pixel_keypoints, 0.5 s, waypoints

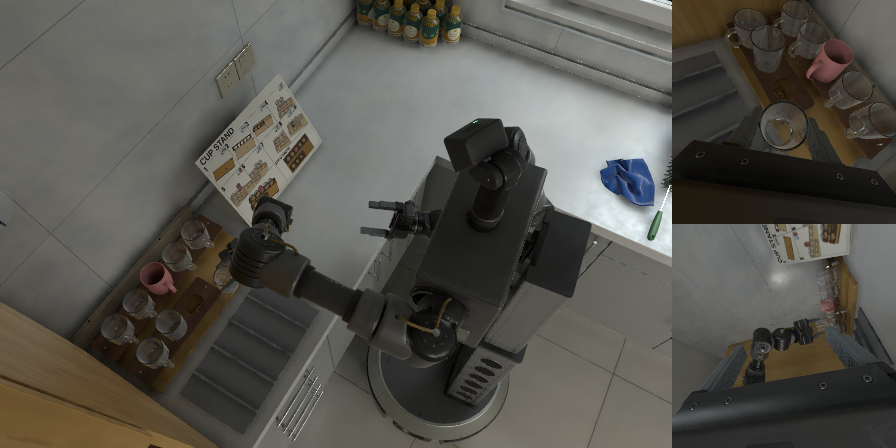R 93 -17 1465, -99 -11 -11, -15 60 79, 110. L -314 149 1432, -63 55 54, -32 -82 47, 60. Base. Camera 1468, -5 -49 -87

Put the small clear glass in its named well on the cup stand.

R572496500 L373566503350581501354615504 B500500500
